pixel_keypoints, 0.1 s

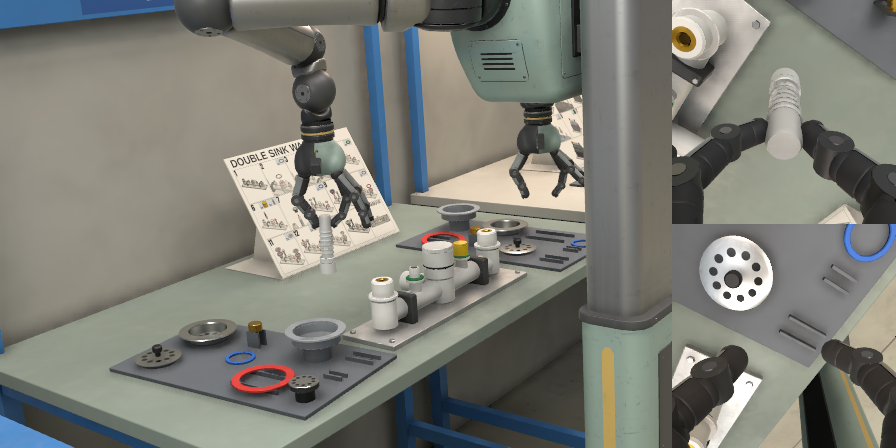R 444 -74 2070, 9 96 25, 99 -5 -13, 46, tips 0 -32 145, 23 102 129, 0 31 147, -23 101 131. L -20 -9 1731, 8 96 25, -99 4 15, 16, tips 0 18 145, 23 -78 145, 0 -16 146, -23 -78 145. Base. Camera 641, -9 -96 -25

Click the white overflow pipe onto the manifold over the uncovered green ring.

R700367500685449500719447500i500500500m500500500r500503497 L509384507508480507520479508t500485494i500500500m500522490r500500500 B500500500
